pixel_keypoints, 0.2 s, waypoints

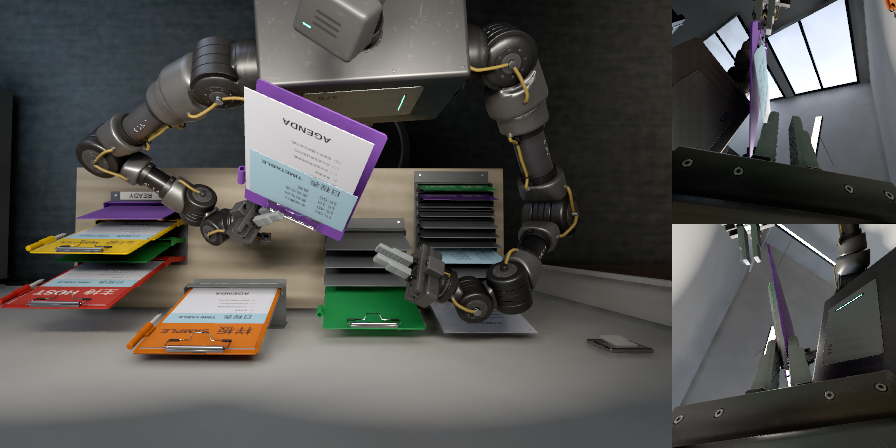R -121 -25 918, 76 -15 -63, 34 -73 60, 12. L 88 58 828, -88 -44 -18, -23 72 -65, 14. Base. Camera 2106, -1 -4 -100

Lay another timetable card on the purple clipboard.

R407494500440486503445476495 L579574492522546509528524502 B500500500
